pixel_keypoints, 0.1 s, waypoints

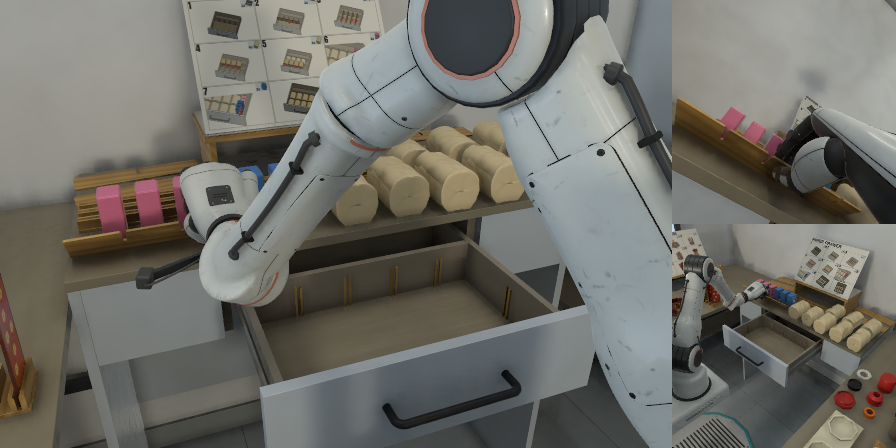R -220 -6 922, -25 27 93, -21 -95 22, 4, tips 21 53 177, 33 78 179, 9 79 178, -14 60 80, -31 59 72. Base. Camera 583, -1 -90 -44

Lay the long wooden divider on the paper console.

R369460495366505495364480496t500497500i500503500m500503500r500500500l501500500 B499500500
